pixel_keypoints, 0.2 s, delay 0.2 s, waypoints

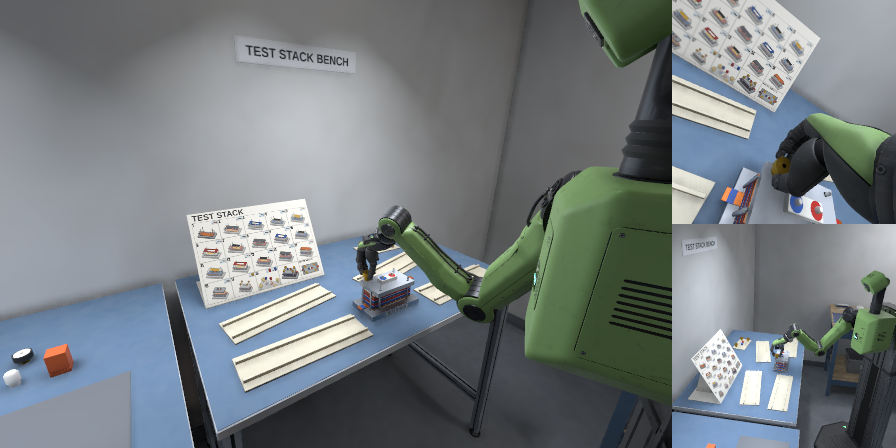R 95 149 934, 0 94 33, -40 -30 86, 20, tips 15 29 124, 24 64 126, 6 64 125, -10 43 56. Base. Camera 559, 1 -95 -32

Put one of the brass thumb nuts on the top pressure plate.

R532517501534578496526566506t500493500i500507500m500507500r500500500 B500500500
